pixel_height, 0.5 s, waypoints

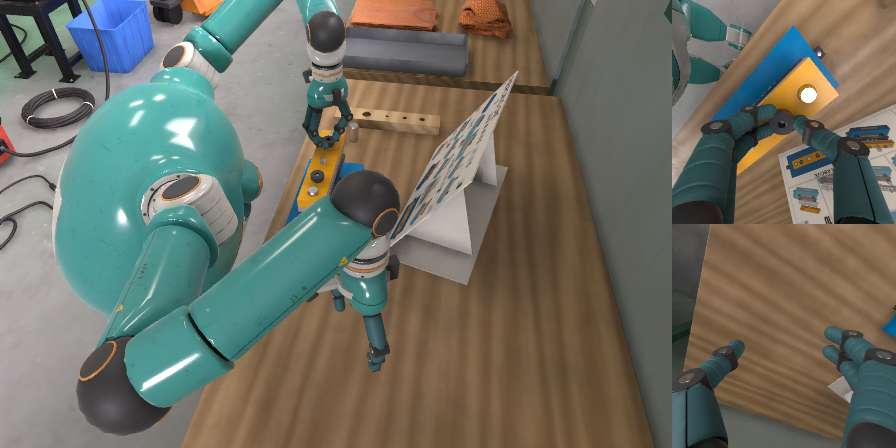R 27 571 358, 0 100 -1, -33 1 94, 86, tips 0 -52 145, 12 51 147, -12 51 147. L -22 606 866, 0 100 0, 85 0 53, 17, tips 0 17 145, 12 -16 146, -12 -18 146. Base. Camera 784, -1 71 70, 100 1 0

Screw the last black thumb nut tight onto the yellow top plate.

R359329213500500500501t500500500i500500500m500500500 L327138177502635500485t500469483i500524489m500527488 B500500500
